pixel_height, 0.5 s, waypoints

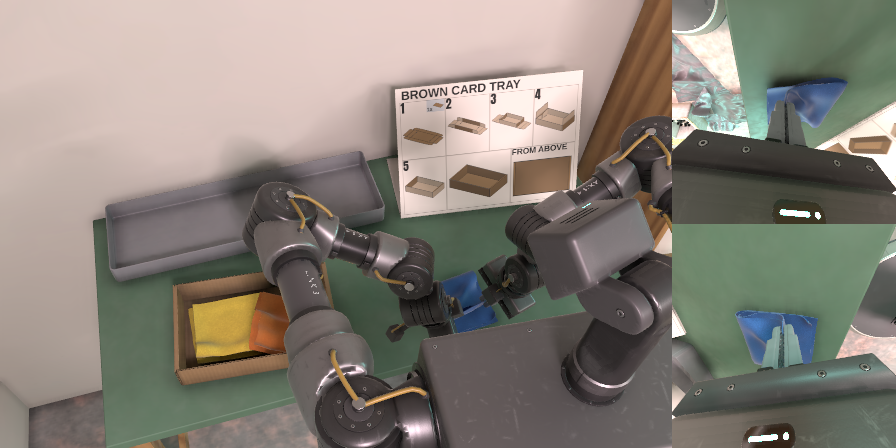R 289 1164 695, -19 94 27, 48 33 -81, 4. L 200 1158 643, 33 88 33, -22 -27 94, 2. Base. Camera 1203, -2 79 61, 100 2 0

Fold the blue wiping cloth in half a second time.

R488301034503500499502 L446322040501501502498 B500500500
